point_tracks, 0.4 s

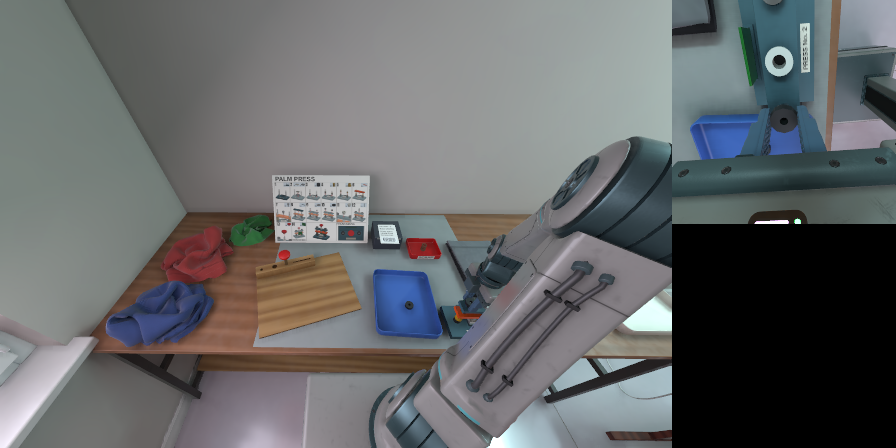R 398 232 663, 0 74 67, -1 67 -74, 27. Base. Head 0 42. Camera 1553, 0 -74 -67
0: (488.2, 277.9, 0.582)
1: (466.2, 294.2, 0.680)
2: (473.2, 309.1, 0.645)
base: (0.000, 0.000, 0.000)
head: (0.002, 0.734)

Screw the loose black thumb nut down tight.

0: (488.3, 278.0, 0.582)
1: (471.3, 299.4, 0.667)
2: (468.0, 303.5, 0.658)
